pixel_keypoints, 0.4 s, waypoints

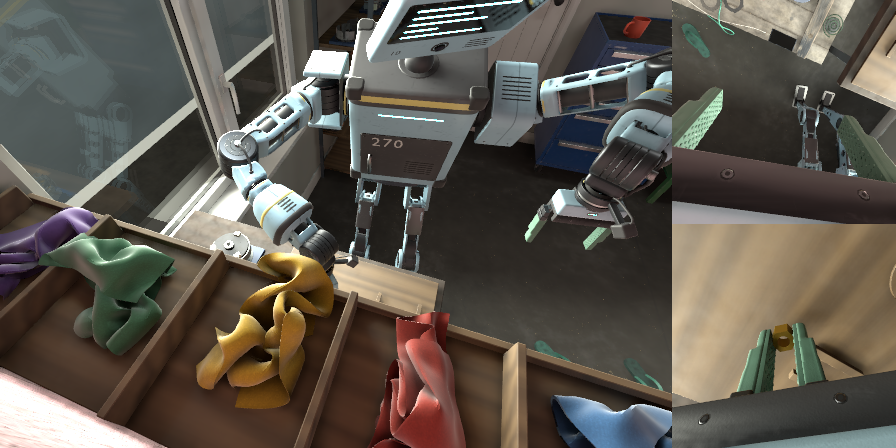R -38 194 921, 1 65 76, 44 68 -59, 18. L 482 33 705, 1 65 76, -98 -13 12, 110. Base. Camera 1685, -1 -65 -76

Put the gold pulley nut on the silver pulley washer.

R437524497440558492447566503 L754463500 B500500500
